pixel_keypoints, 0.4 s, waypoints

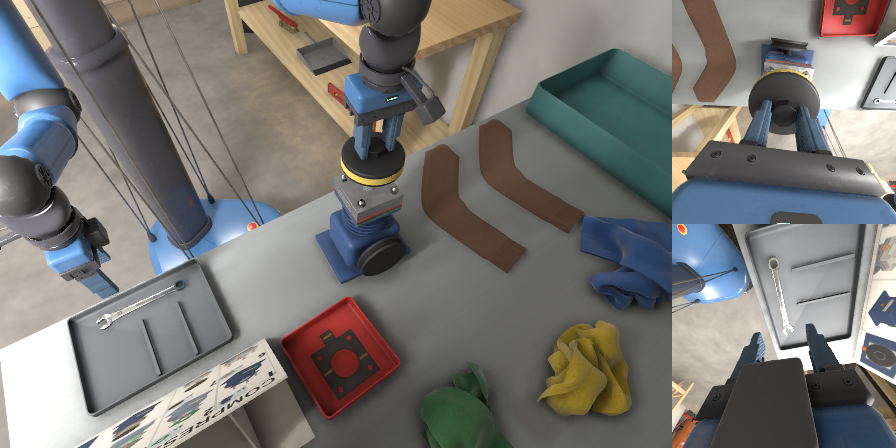R -393 84 652, 0 58 81, 50 70 -50, 60. L 61 -126 605, -2 53 85, -92 32 -22, 36. Base. Camera 1589, 0 -57 -82

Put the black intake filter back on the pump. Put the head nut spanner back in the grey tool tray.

R227512500 L545284499531384505542379492 B500500500
